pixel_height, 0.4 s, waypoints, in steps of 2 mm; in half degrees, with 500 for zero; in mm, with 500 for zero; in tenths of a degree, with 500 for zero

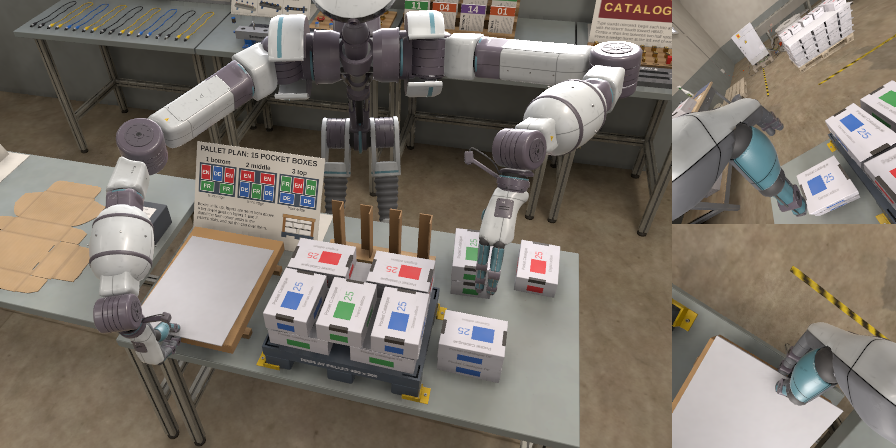R -481 1240 962, 23 56 80, -15 83 -53, 0, tips 22 46 153, 29 65 154, 7 67 153. L 285 949 906, -1 100 0, 29 0 96, 119, tips 22 14 152, 30 -130 153, 6 -130 155. Base. Camera 2035, -3 67 74, 100 5 0

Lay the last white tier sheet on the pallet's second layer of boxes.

R166305450515500496500t504531487i499478490m500491496 L487261543t500500500i500500500m500500500 B500500500
